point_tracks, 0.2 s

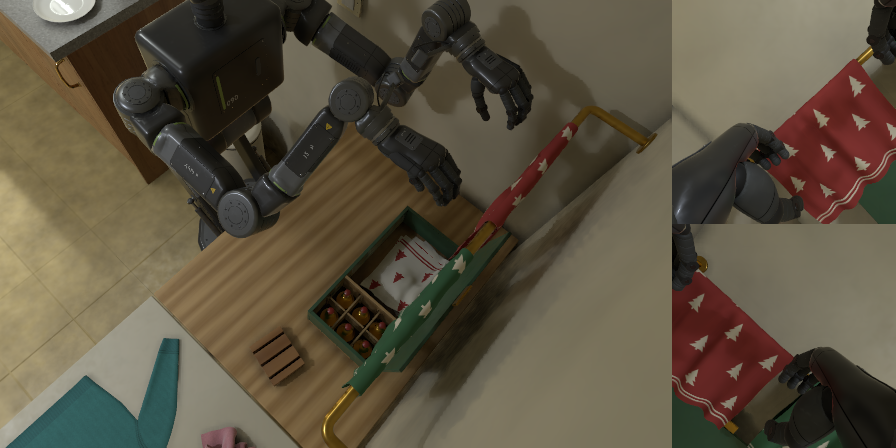R 182 -66 823, 35 69 63, 74 21 -64, 48, tips 15 15 125, 21 78 125, 4 79 125, -13 79 122, -28 81 109. L 327 -212 903, 35 69 64, -57 -38 73, 48, tips 15 -15 124, 21 -79 125, 4 -79 126, -13 -79 122, -28 -81 109. Base. Camera 2052, 7 -41 -91
0: (418.8, 133.4, 0.747)
1: (418.0, 184.0, 0.845)
2: (450.9, 189.7, 0.801)
3: (0.015, 0.015, 0.125)
4: (0.021, 0.078, 0.125)
5: (0.004, 0.079, 0.125)
6: (-0.013, 0.079, 0.122)
7: (-0.028, 0.081, 0.109)
10: (489.7, 63.0, 0.826)
11: (483.9, 114.0, 0.927)
12: (512.2, 121.2, 0.878)
13: (0.015, -0.015, 0.124)
14: (0.021, -0.079, 0.125)
15: (0.004, -0.079, 0.126)
16: (-0.013, -0.079, 0.122)
17: (-0.028, -0.081, 0.109)
base: (0.000, 0.000, 0.000)

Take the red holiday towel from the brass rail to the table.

0: (434.8, 123.2, 0.714)
1: (432.7, 177.3, 0.811)
2: (468.3, 182.9, 0.766)
7: (-0.027, 0.081, 0.109)
10: (508.1, 49.2, 0.794)
11: (500.6, 104.0, 0.895)
12: (531.6, 110.3, 0.844)
14: (0.021, -0.078, 0.125)
